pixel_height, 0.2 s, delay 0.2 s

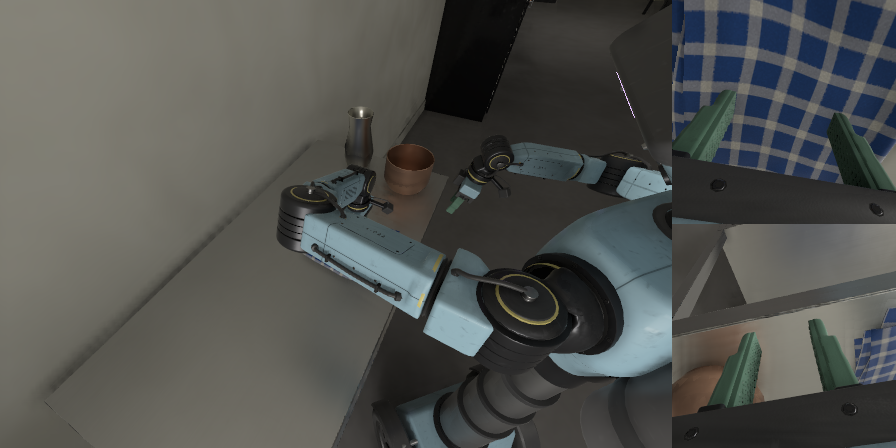R 357 639 678, -23 96 12, -46 0 -89, 41. L 56 694 608, 0 100 0, -51 0 -86, 76. Camera 743, -1 73 68, 100 1 0

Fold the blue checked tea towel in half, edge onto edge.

R452203104 L374231059499507500477
